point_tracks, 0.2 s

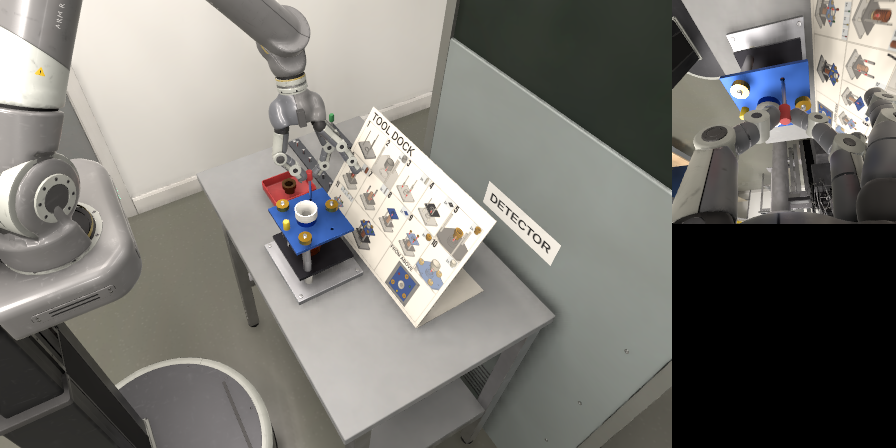R -60 -114 1073, 14 84 53, 96 -24 13, 8, tips 0 -16 175, 30 97 176, 0 16 178, -30 97 176. Base. Camera 1792, -1 -66 -75
0: (296.9, 115.9, 1.009)
1: (300.6, 170.9, 1.071)
2: (313.3, 167.9, 1.075)
3: (0.000, -0.016, 0.175)
4: (0.030, 0.097, 0.176)
5: (0.000, 0.016, 0.178)
6: (-0.030, 0.097, 0.176)
base: (0.000, 0.000, 0.000)

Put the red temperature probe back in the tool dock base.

0: (296.9, 116.3, 1.010)
1: (302.4, 170.8, 1.072)
2: (311.5, 168.7, 1.075)
3: (0.000, 0.001, 0.168)
4: (0.030, 0.098, 0.176)
5: (0.000, -0.011, 0.165)
6: (-0.030, 0.098, 0.176)
